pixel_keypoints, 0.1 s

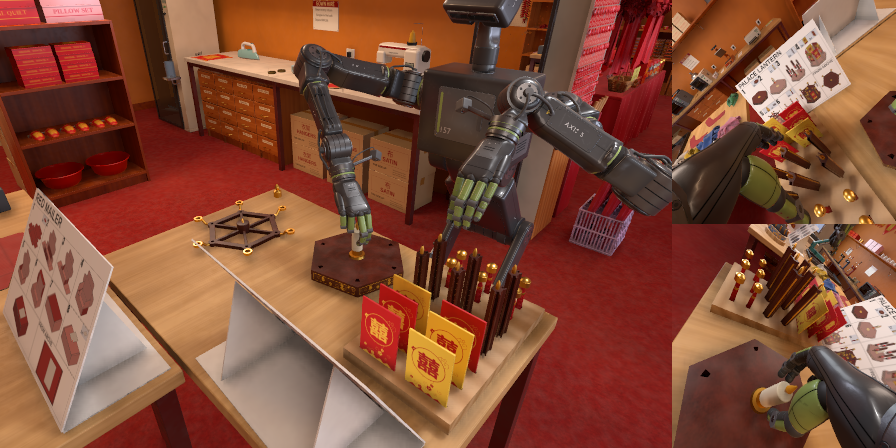R 54 26 1062, -1 87 50, 38 46 -80, 45, tips 15 17 124, 23 77 126, 7 77 125, -10 40 66, -22 39 59. L 260 -31 826, 0 86 50, 68 -37 63, 96, tips 15 12 123, 21 -106 124, 4 -106 125, -13 -107 122, -28 -104 102. Base. Camera 626, 0 -87 -50

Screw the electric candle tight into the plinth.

R521450502513506497526521506t500500500i500500500m500500500l500500500 L640388501643460501615491501 B500500500
